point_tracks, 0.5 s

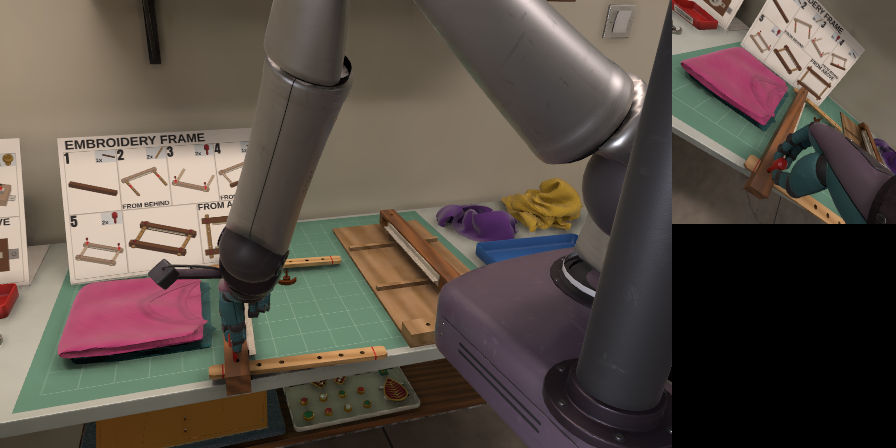R -147 169 760, -4 91 42, -27 -41 87, 8, tips 16 34 124, 25 59 126, 6 55 125, -10 43 56, -22 42 51. Base. Camera 538, 2 -92 -40
0: (232.3, 266.6, 0.710)
1: (236.5, 343.1, 0.748)
2: (234.5, 331.5, 0.772)
3: (0.016, 0.034, 0.124)
4: (0.025, 0.059, 0.126)
5: (0.006, 0.055, 0.125)
6: (-0.010, 0.043, 0.056)
7: (-0.022, 0.042, 0.051)
base: (0.000, 0.000, 0.000)

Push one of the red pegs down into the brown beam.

0: (232.5, 269.6, 0.711)
1: (236.3, 344.1, 0.752)
2: (234.9, 335.9, 0.770)
3: (0.020, 0.050, 0.119)
4: (0.021, 0.045, 0.120)
5: (0.006, 0.053, 0.124)
7: (-0.021, 0.041, 0.051)
